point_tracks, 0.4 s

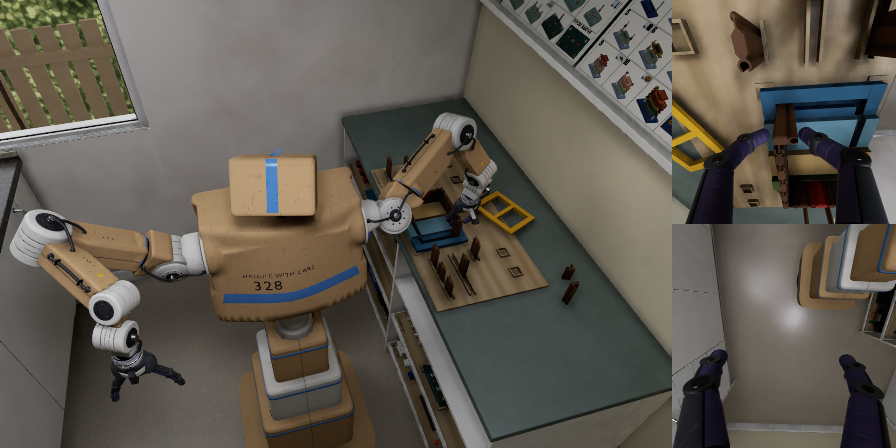R -436 383 1186, 1 69 73, 97 -19 17, 126, tips 0 -74 146, 0 74 147. L 430 -8 1782, -3 51 86, -97 18 -14, 33, tips 0 25 146, 0 -24 147. Base. Camera 1390, -1 -69 -72
0: (132.2, 362.4, 1.099)
1: (114.7, 395.5, 1.173)
2: (179.4, 379.9, 1.199)
3: (0.000, -0.074, 0.146)
4: (0.000, 0.074, 0.147)
10: (466.8, 201.9, 1.679)
11: (450.9, 222.0, 1.779)
12: (465.1, 219.3, 1.786)
13: (0.000, 0.025, 0.146)
14: (0.000, -0.024, 0.147)
base: (0.000, 0.000, 0.000)

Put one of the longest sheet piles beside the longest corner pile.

0: (132.1, 362.4, 1.099)
1: (114.7, 395.5, 1.173)
2: (179.4, 379.9, 1.199)
10: (466.9, 201.3, 1.678)
11: (450.1, 221.6, 1.777)
12: (466.2, 218.5, 1.785)
13: (0.000, 0.028, 0.146)
14: (0.000, -0.029, 0.147)
